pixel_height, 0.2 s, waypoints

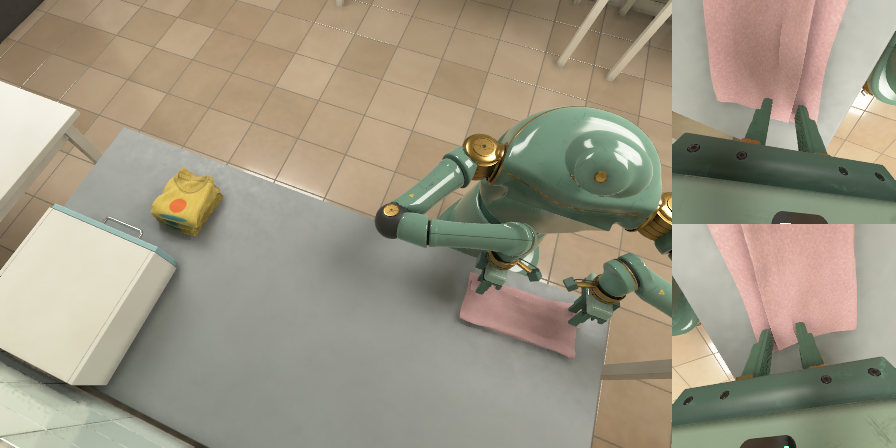R 378 1034 256, -10 96 -27, -36 -29 -89, 30. L 609 1035 172, -10 96 -28, 37 29 88, 30. Base. Camera 1060, -2 92 39, 100 2 0

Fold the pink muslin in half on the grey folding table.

R481282027504500498510 L574313026505500498510 B500500500
